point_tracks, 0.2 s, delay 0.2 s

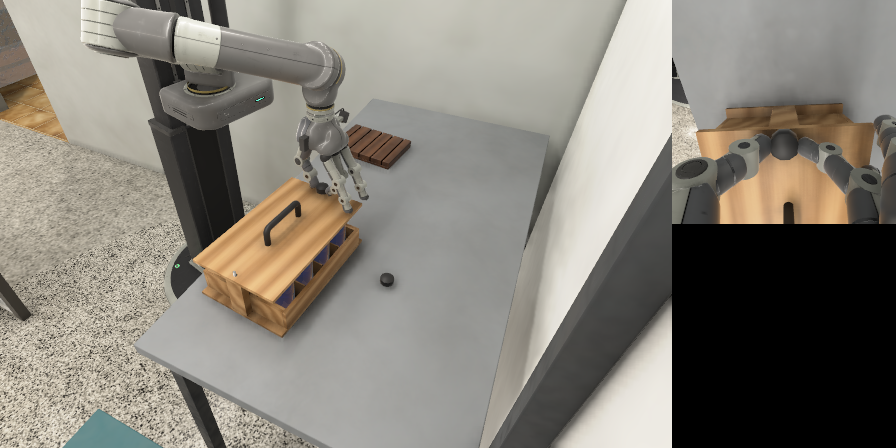R -33 -95 1019, 0 75 66, 80 40 -45, 24, tips 0 -25 175, 30 99 175, 0 23 177, -30 97 176. Base. Camera 741, 0 -75 -66
0: (320.0, 138.3, 0.940)
1: (313.7, 179.6, 1.029)
2: (328.4, 186.3, 1.009)
3: (0.000, -0.025, 0.175)
4: (0.030, 0.099, 0.175)
5: (0.000, 0.023, 0.177)
6: (-0.030, 0.097, 0.176)
base: (0.000, 0.000, 0.000)

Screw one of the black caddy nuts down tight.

0: (320.1, 138.2, 0.939)
1: (317.2, 180.2, 1.026)
2: (324.8, 185.7, 1.009)
3: (0.000, -0.002, 0.165)
5: (0.000, -0.013, 0.160)
